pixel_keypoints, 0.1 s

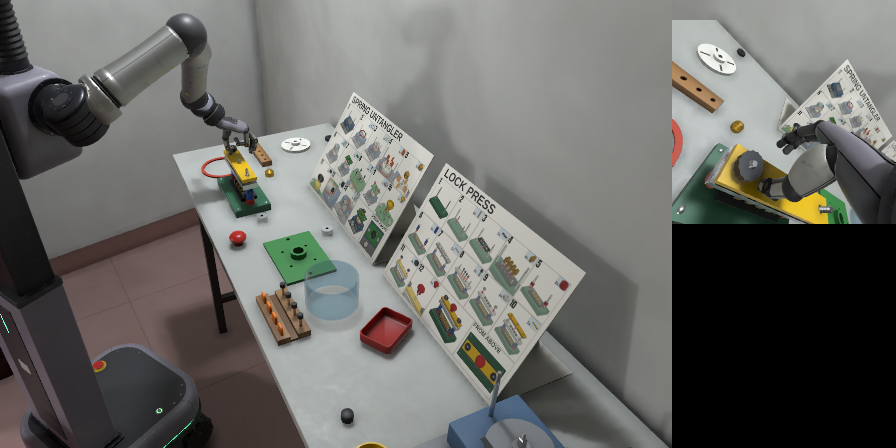R -269 -209 1657, 6 83 56, 99 -13 9, 43, tips 13 11 104, 20 67 105, 6 67 105, -8 34 55. Base. Camera 887, -2 -82 -57

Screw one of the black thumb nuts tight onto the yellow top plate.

R390327505387388505407384504t500504500i500498499m500498499r500500500 B500500500
